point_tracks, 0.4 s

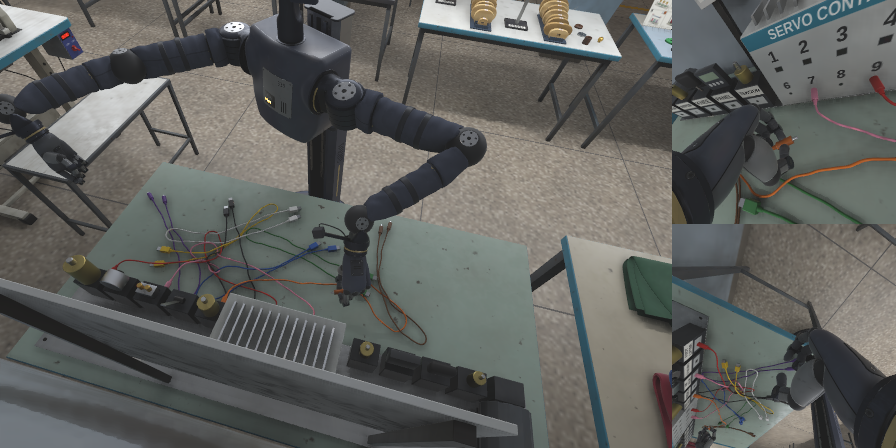R -718 -129 905, 82 56 8, -36 40 84, 10, tips 18 29 107, 18 65 108, 6 43 74, -10 41 66, -22 40 59. L 10 188 865, -27 58 76, -19 -81 55, 0, tips 18 -36 105, 19 -57 107, 6 -45 63, -10 -43 56, -22 -41 51. Base. Camera 862, 5 -57 -82
0: (43.8, 153.1, 0.896)
1: (80.1, 174.7, 0.892)
2: (83.4, 180.4, 0.918)
3: (0.018, 0.029, 0.107)
4: (0.018, 0.065, 0.108)
5: (0.006, 0.043, 0.074)
6: (-0.010, 0.041, 0.066)
7: (-0.022, 0.040, 0.059)
10: (352.6, 271.8, 0.773)
11: (338.0, 289.1, 0.870)
12: (339.5, 296.1, 0.859)
13: (0.018, -0.036, 0.105)
14: (0.019, -0.057, 0.107)
15: (0.006, -0.045, 0.063)
16: (-0.010, -0.043, 0.056)
17: (-0.022, -0.041, 0.051)
base: (0.000, 0.000, 0.000)

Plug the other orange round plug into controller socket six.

0: (43.8, 153.2, 0.896)
1: (80.1, 174.8, 0.893)
2: (83.4, 180.4, 0.918)
3: (0.017, 0.028, 0.106)
4: (0.018, 0.066, 0.108)
5: (0.006, 0.044, 0.074)
10: (346.6, 269.7, 0.776)
11: (332.5, 289.8, 0.868)
12: (335.7, 296.1, 0.859)
13: (0.020, -0.052, 0.096)
14: (0.022, -0.041, 0.097)
17: (-0.022, -0.042, 0.051)
